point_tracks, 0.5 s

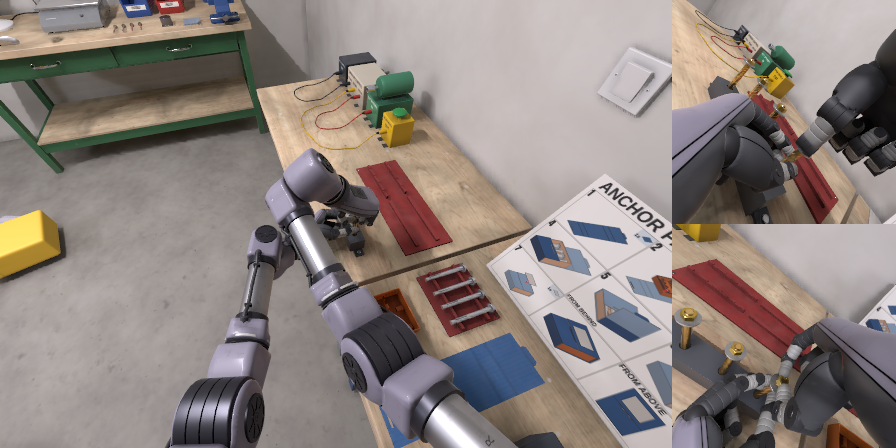R 47 -8 718, -1 61 79, 93 -28 23, 1, tips 15 35 108, 22 57 109, 5 45 63, -12 42 56, -28 39 51. L 43 6 743, 99 8 14, 2 78 -62, 4, tips 15 -37 124, 21 -56 125, 5 -57 125, -12 -43 56, -28 -40 51. Base. Head -16 52. Camera 1457, 0 -62 -78
0: (358.1, 183.6, 0.624)
1: (350.6, 220.8, 0.716)
2: (358.6, 218.4, 0.721)
3: (0.015, 0.035, 0.108)
4: (0.022, 0.057, 0.109)
5: (0.005, 0.045, 0.063)
6: (-0.012, 0.042, 0.056)
7: (-0.028, 0.039, 0.051)
10: (303.7, 221.3, 0.726)
11: (352.5, 229.1, 0.735)
12: (351.9, 221.4, 0.750)
13: (0.015, -0.037, 0.124)
14: (0.021, -0.056, 0.125)
15: (0.005, -0.057, 0.125)
16: (-0.012, -0.043, 0.056)
17: (-0.028, -0.040, 0.051)
base: (0.000, 0.000, 0.000)
head: (-0.273, 0.902)

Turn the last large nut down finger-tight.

0: (356.8, 184.1, 0.622)
1: (349.9, 220.9, 0.715)
2: (358.3, 219.9, 0.717)
3: (0.017, 0.041, 0.105)
4: (0.021, 0.049, 0.105)
6: (-0.011, 0.041, 0.056)
7: (-0.027, 0.040, 0.051)
10: (303.5, 221.4, 0.726)
11: (352.3, 228.6, 0.736)
12: (351.8, 222.2, 0.749)
13: (0.017, -0.055, 0.117)
14: (0.020, -0.048, 0.122)
15: (0.005, -0.047, 0.121)
17: (-0.027, -0.040, 0.051)
